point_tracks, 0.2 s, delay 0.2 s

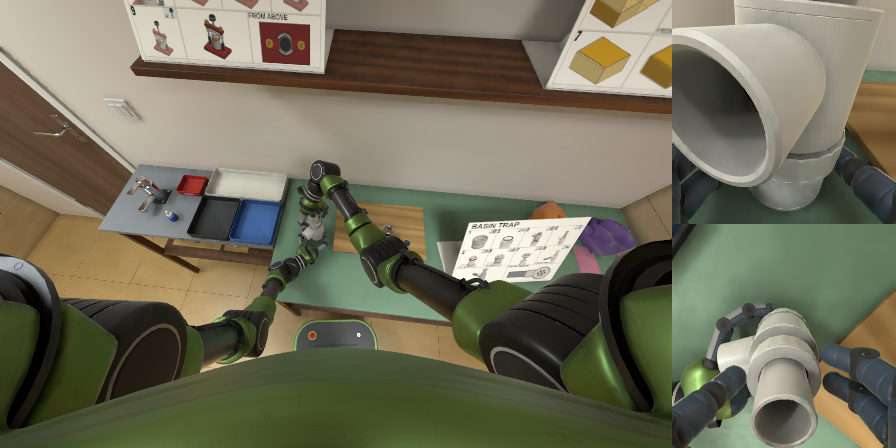R -87 -20 929, 0 45 90, 75 -60 30, 55, tips 0 -36 145, 12 35 146, -12 36 147. L -90 40 1034, 24 -73 64, 97 22 -11, 53, tips 0 37 145, 12 -35 146, -12 -31 146. Base. Camera 1764, 0 -46 -89
0: (310.2, 202.0, 0.822)
1: (305.6, 223.7, 0.918)
2: (320.3, 212.5, 0.940)
3: (0.000, -0.036, 0.145)
4: (0.012, 0.035, 0.146)
5: (-0.012, 0.036, 0.147)
10: (305.9, 254.4, 0.957)
11: (322.6, 234.0, 1.030)
12: (306.6, 230.3, 1.038)
13: (0.000, 0.037, 0.145)
14: (0.012, -0.035, 0.146)
15: (-0.012, -0.031, 0.146)
base: (0.000, 0.000, 0.000)

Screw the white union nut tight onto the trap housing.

0: (309.9, 201.8, 0.821)
1: (309.4, 226.4, 0.911)
2: (315.9, 210.3, 0.944)
3: (0.000, -0.037, 0.146)
10: (305.8, 254.4, 0.957)
11: (320.9, 233.6, 1.031)
12: (308.2, 230.7, 1.037)
13: (0.000, 0.011, 0.138)
14: (0.012, -0.015, 0.142)
15: (-0.012, -0.012, 0.141)
